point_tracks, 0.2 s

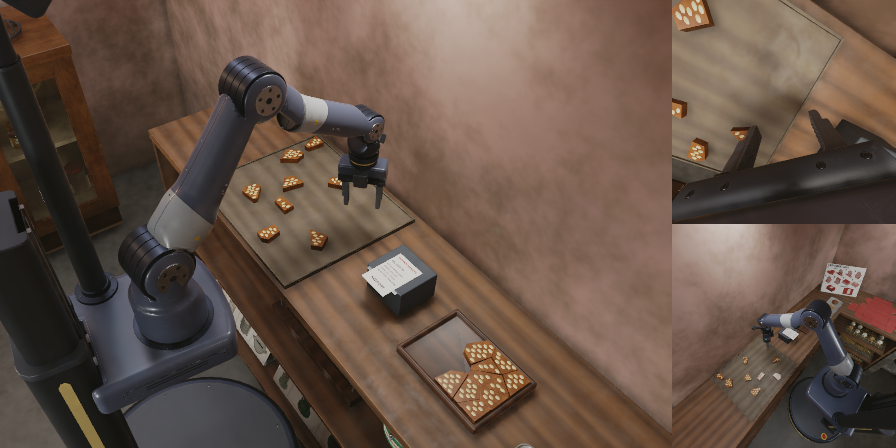R 64 -56 1514, 0 73 69, 98 13 -14, 66. Base. Camera 1130, 0 -72 -69
0: (362.5, 160.6, 1.431)
1: (343.7, 197.7, 1.520)
2: (378.8, 202.1, 1.507)
base: (0.000, 0.000, 0.000)

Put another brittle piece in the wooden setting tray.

0: (351.9, 150.2, 1.462)
1: (334.0, 186.3, 1.553)
2: (367.9, 191.9, 1.538)
